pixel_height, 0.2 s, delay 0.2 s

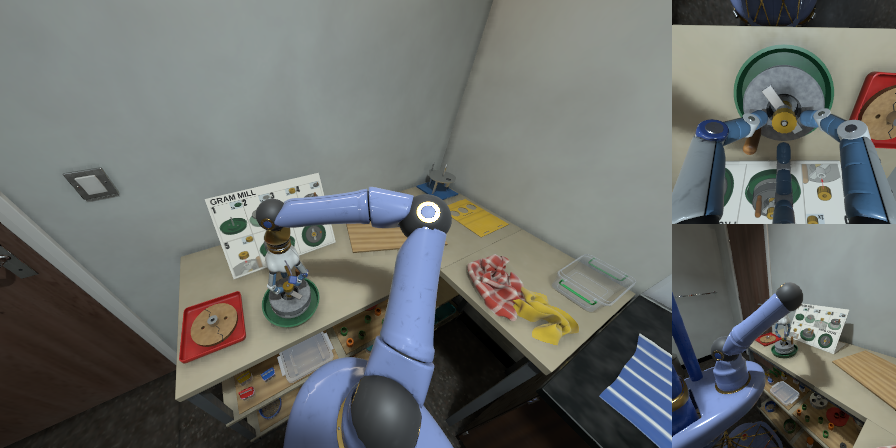R -146 561 408, -1 100 0, -100 -1 4, 43, tips 0 -30 147, 26 15 147, -26 14 147. Base. Camera 681, 0 64 77, 100 0 0

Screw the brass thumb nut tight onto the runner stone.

R286281120500401499501t500501500i501501500m500500500 B500500500
